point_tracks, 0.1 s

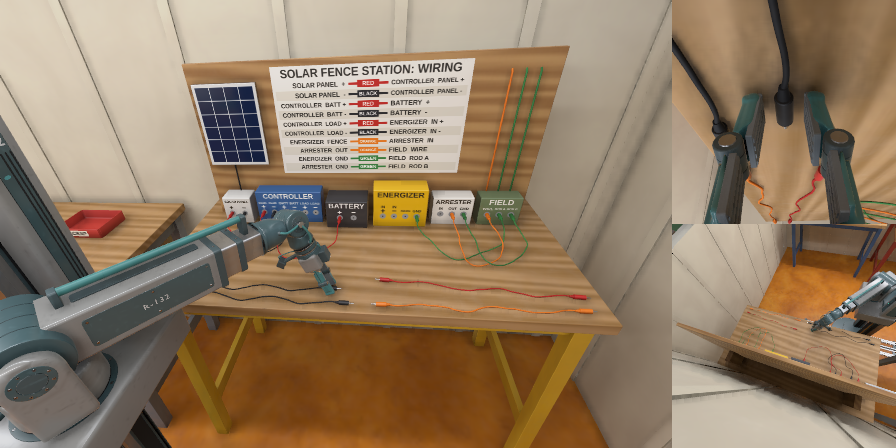R -19 175 933, 42 78 46, 10 -55 83, 28. Base. Camera 673, -5 -84 -54
0: (309.2, 253.3, 0.877)
1: (327.5, 290.1, 0.913)
2: (329.4, 278.4, 0.953)
base: (0.000, 0.000, 0.000)

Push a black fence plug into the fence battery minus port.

0: (309.3, 253.5, 0.878)
1: (328.1, 286.8, 0.925)
2: (328.9, 281.9, 0.942)
